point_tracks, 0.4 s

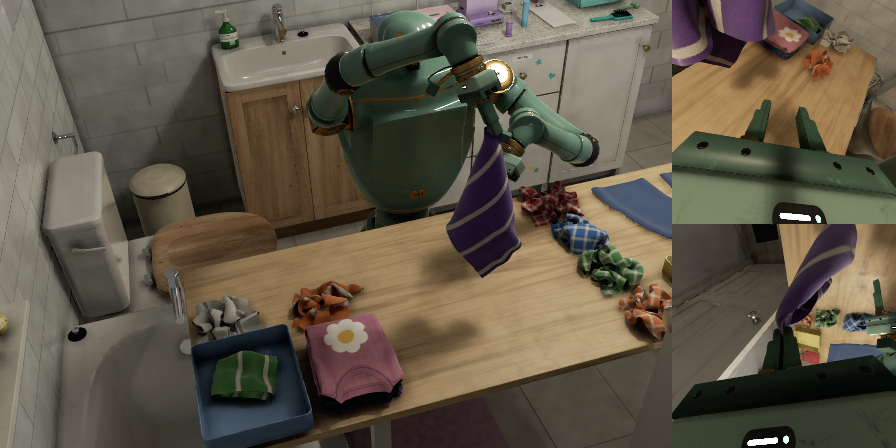R 329 -196 1434, 44 88 18, -22 -9 97, 2. L 350 -75 1709, -58 81 -5, -66 -43 62, 36. Base. Camera 1243, -7 -78 -62
0: (470.8, 74.9, 1.412)
1: (496.6, 128.0, 1.424)
2: (491.9, 128.4, 1.445)
10: (504.8, 153.5, 1.715)
11: (468.2, 188.2, 1.726)
12: (486.1, 197.4, 1.691)
base: (0.000, 0.000, 0.000)

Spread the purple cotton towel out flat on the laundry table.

0: (470.8, 74.9, 1.412)
1: (496.7, 127.9, 1.423)
2: (491.8, 128.4, 1.445)
10: (504.8, 153.5, 1.715)
11: (468.2, 188.2, 1.726)
12: (486.0, 197.4, 1.691)
